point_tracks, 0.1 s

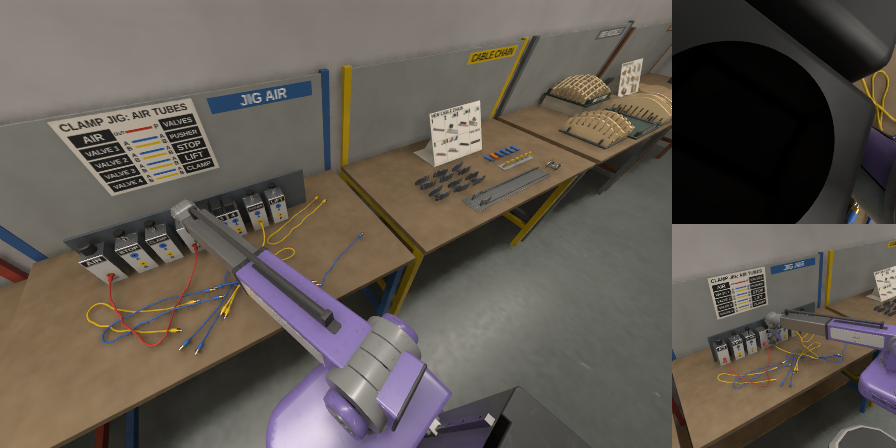R -535 98 1005, -51 69 51, 77 10 63, 0, tips 16 37 103, 19 59 105, 7 33 70, -8 29 64, -17 31 56. Base. Camera 838, 0 -68 -73
0: (213.4, 226.9, 0.944)
1: (203.5, 246.5, 0.999)
2: (208.9, 246.7, 1.012)
3: (0.016, 0.037, 0.103)
4: (0.019, 0.059, 0.105)
5: (0.007, 0.033, 0.070)
6: (-0.008, 0.029, 0.064)
7: (-0.017, 0.031, 0.056)
base: (0.000, 0.000, 0.000)

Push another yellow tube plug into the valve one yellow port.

0: (212.9, 225.7, 0.946)
1: (203.1, 245.8, 1.000)
2: (208.4, 246.0, 1.013)
3: (0.019, 0.050, 0.095)
4: (0.023, 0.042, 0.093)
6: (-0.009, 0.029, 0.063)
7: (-0.016, 0.031, 0.057)
